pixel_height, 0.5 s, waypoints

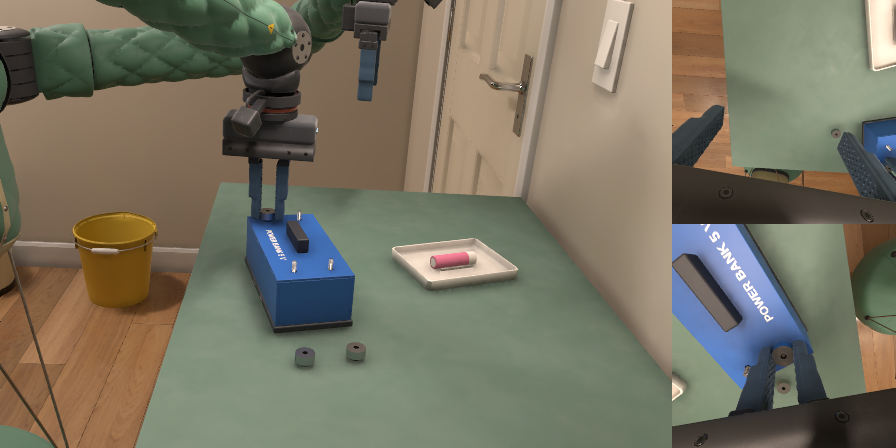R -65 332 858, 0 100 0, -100 0 3, 18. L 62 208 1080, 0 100 0, -11 0 -99, 110. Camera 416, 3 38 93, 100 -7 0

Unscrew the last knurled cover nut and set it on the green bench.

R268207084500379500491 L367083208500500500500
